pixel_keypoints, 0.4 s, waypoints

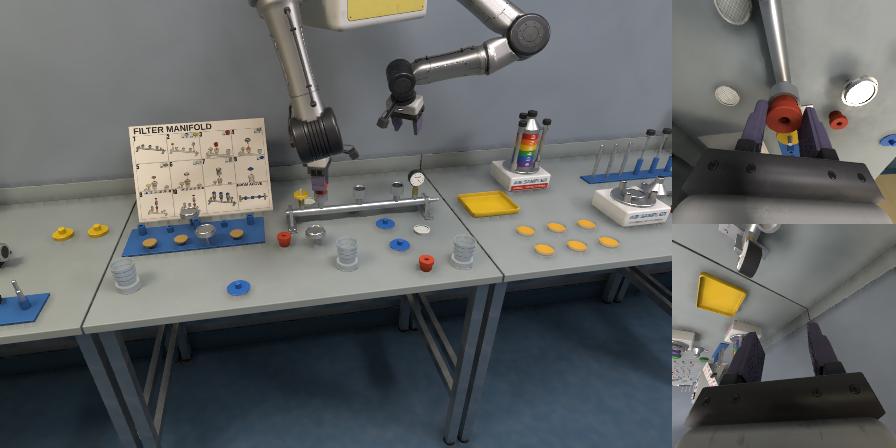R 215 -291 1337, 24 59 77, -83 -28 48, 53. L -47 -123 1347, 1 85 52, -17 52 -84, 39. Base. Camera 732, -1 -85 -52

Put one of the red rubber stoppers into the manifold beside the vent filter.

R565304500 L482387504482444516484440492 B500500500
